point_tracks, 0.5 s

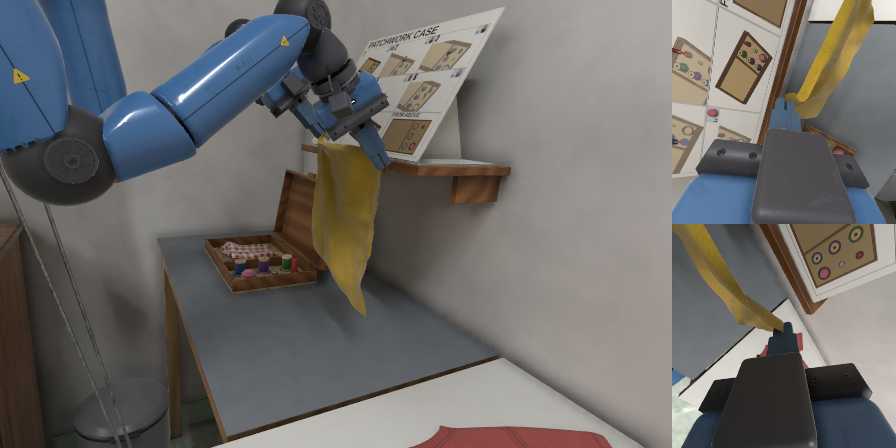R 68 -103 641, 50 70 51, 84 -53 -10, 2. L -34 -195 843, 65 74 20, -67 67 -32, 2. Base. Camera 420, 6 -97 -24
0: (340.7, 91.0, 0.579)
1: (372.6, 161.1, 0.642)
2: (384.4, 153.5, 0.639)
10: (279.1, 81.7, 0.820)
11: (314.7, 131.7, 0.840)
12: (321.9, 125.4, 0.847)
base: (0.000, 0.000, 0.000)

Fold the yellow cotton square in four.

0: (355.3, 67.9, 0.575)
1: (385.8, 142.3, 0.633)
2: (396.6, 134.9, 0.634)
10: (279.1, 83.5, 0.831)
11: (314.7, 132.4, 0.849)
12: (321.2, 126.6, 0.855)
